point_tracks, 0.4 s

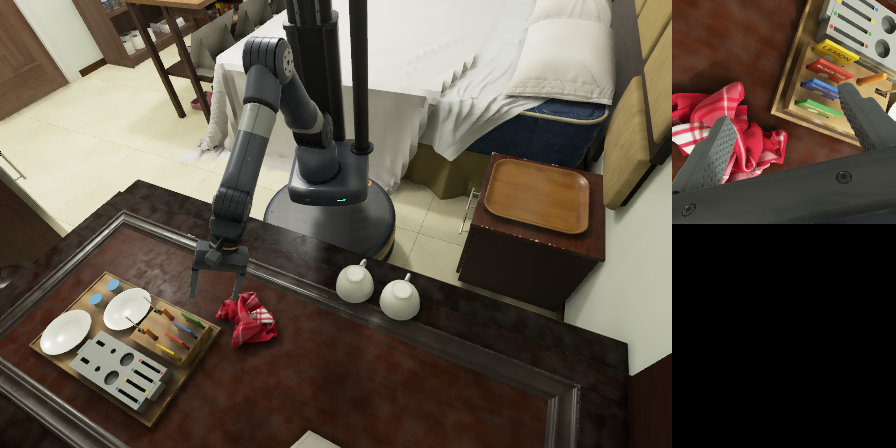R -282 161 816, -28 90 32, -91 -15 -39, 83. Base. Camera 996, -8 -65 -75
0: (222.6, 246.9, 0.777)
1: (236.0, 294.0, 0.836)
2: (189.4, 290.8, 0.796)
base: (0.000, 0.000, 0.000)

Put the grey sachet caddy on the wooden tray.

0: (172.6, 272.4, 0.757)
1: (200.4, 322.5, 0.804)
2: (143.0, 312.9, 0.797)
base: (0.000, 0.000, -0.001)
